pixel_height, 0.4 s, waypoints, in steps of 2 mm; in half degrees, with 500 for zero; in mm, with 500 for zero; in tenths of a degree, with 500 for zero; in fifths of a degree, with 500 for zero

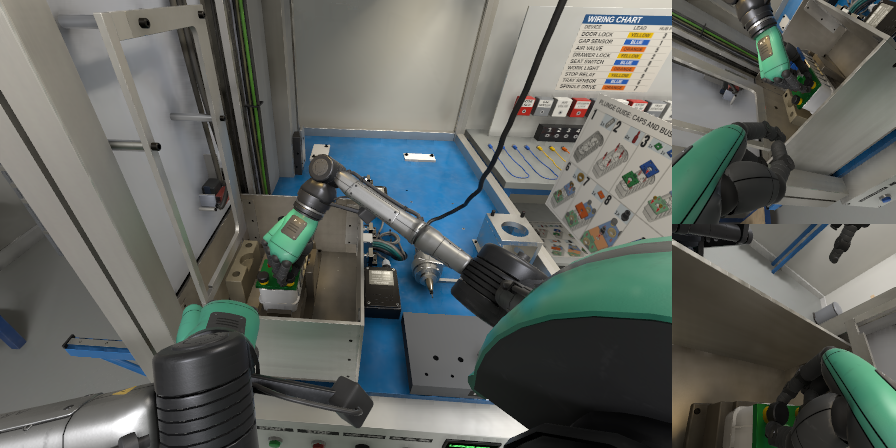R -87 458 437, -17 98 11, -54 0 -84, 8, tips 15 30 124, 15 62 125, 7 45 63, -10 42 57, -22 42 51. L -128 365 199, -35 93 7, 4 9 -100, 0, tips 33 -78 95, 29 -110 121, 5 -40 64, -10 -37 59, -22 -38 54. Base. Head -36 36. Camera 1437, 1 60 80, 100 -1 0

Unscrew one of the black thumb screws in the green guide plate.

R288275490501458502492t501514496i503487496m500500500r500500500l500500500 L224365536500500500500t500500500i501501500m500500500r500500501l500500500 B500500500
